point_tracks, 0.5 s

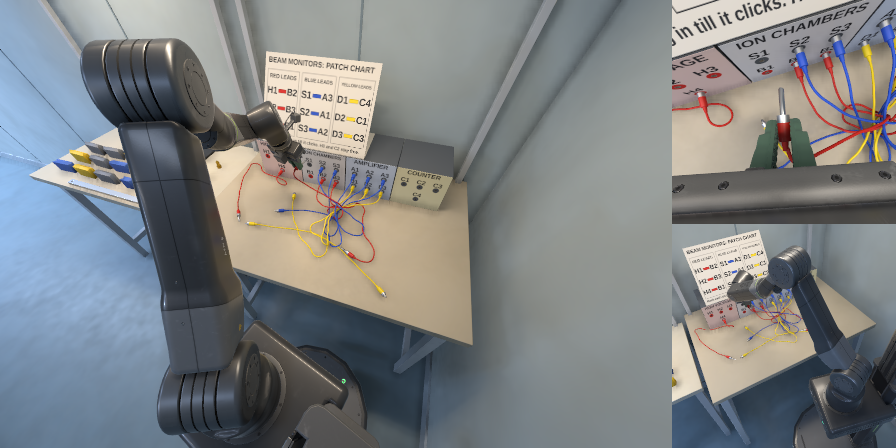R -139 -211 840, 22 32 92, 86 39 -34, 13. Base. Head -57 50. Camera 1531, 0 -64 -77
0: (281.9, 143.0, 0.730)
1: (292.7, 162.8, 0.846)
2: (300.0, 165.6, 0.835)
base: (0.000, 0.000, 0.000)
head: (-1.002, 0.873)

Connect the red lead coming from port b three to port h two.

0: (254.7, 134.7, 0.770)
1: (267.0, 154.8, 0.885)
2: (271.7, 155.8, 0.881)
